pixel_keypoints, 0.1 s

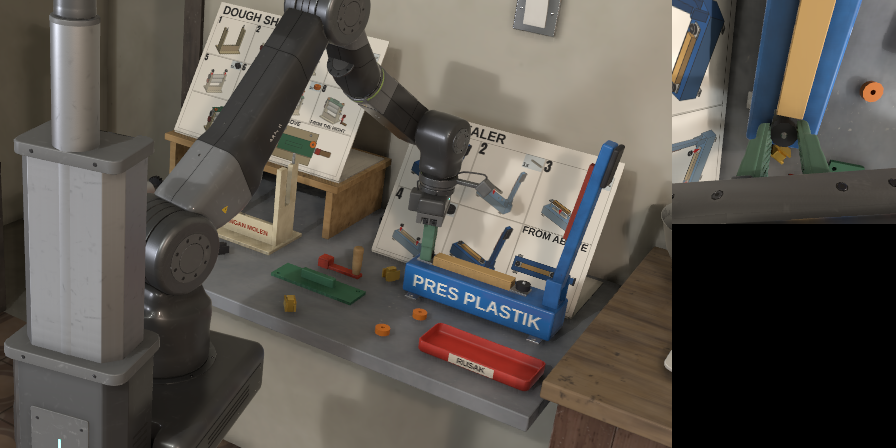R 169 48 1870, -10 91 40, -24 37 -90, 24. Base. Camera 866, 10 -91 -40

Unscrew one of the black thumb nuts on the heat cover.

R599448500588527504592547496 B500500500
